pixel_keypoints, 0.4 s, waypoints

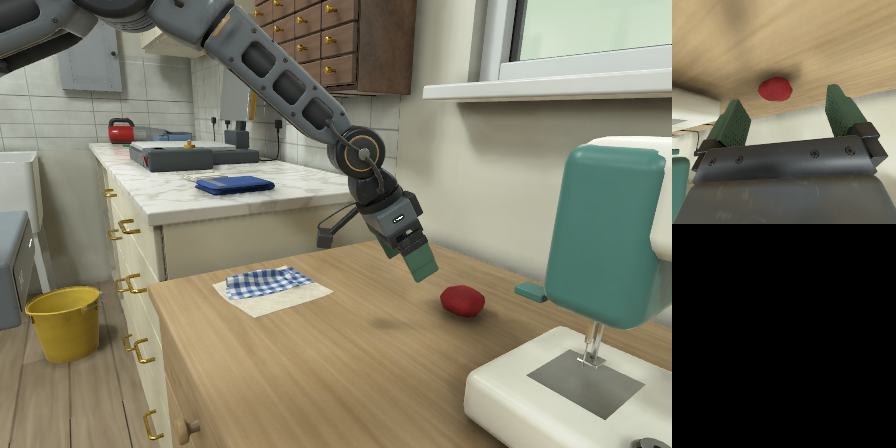R 113 52 612, 46 82 34, -25 -25 94, 94. Camera 1080, 2 -96 -26

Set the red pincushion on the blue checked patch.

R560463492616576488583538492
